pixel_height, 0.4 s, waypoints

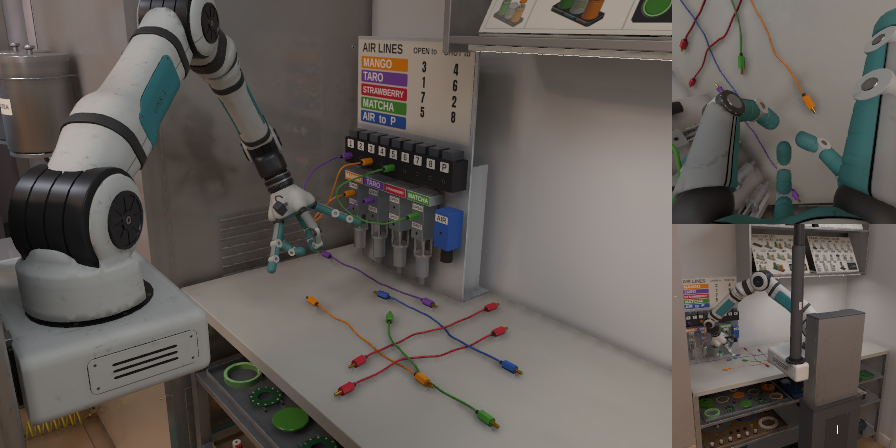R -53 470 1214, 42 89 -18, -45 37 81, 27, tips 0 -22 133, 113 -37 129, 13 17 132, -13 17 133, -113 -37 129. Base. Camera 594, 0 32 95, 100 0 0

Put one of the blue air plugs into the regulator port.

R322261095518555514501t500500500i500500500m499500499r500500499l500500499 B500500500
